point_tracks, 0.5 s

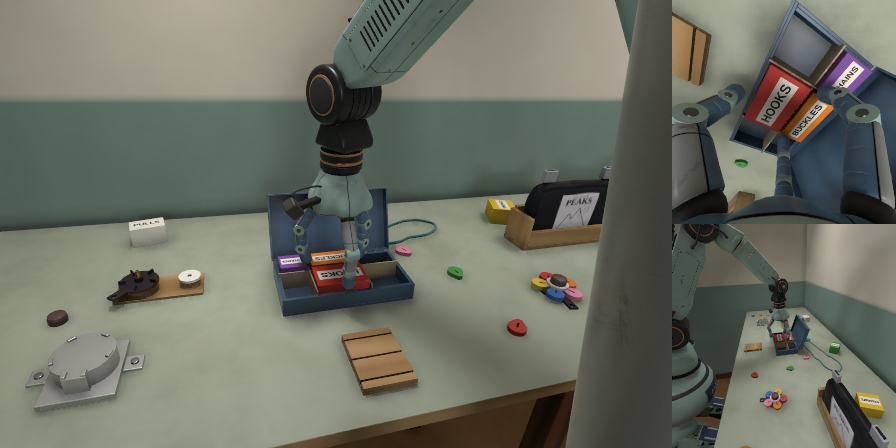R 3 55 623, -3 89 46, -27 -45 85, 88, tips 0 -57 147, 44 25 150, -43 24 152. Base. Camera 386, 4 -90 -44
0: (339.3, 187.0, 0.568)
1: (346.9, 277.1, 0.577)
2: (328.1, 241.1, 0.669)
3: (0.000, -0.057, 0.147)
4: (0.044, 0.025, 0.150)
5: (-0.043, 0.024, 0.152)
base: (0.000, 0.000, 0.000)

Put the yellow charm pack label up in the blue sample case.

0: (339.3, 186.9, 0.568)
1: (347.5, 278.2, 0.574)
2: (327.6, 240.1, 0.672)
3: (0.000, -0.056, 0.147)
4: (0.048, 0.028, 0.147)
5: (-0.048, 0.028, 0.149)
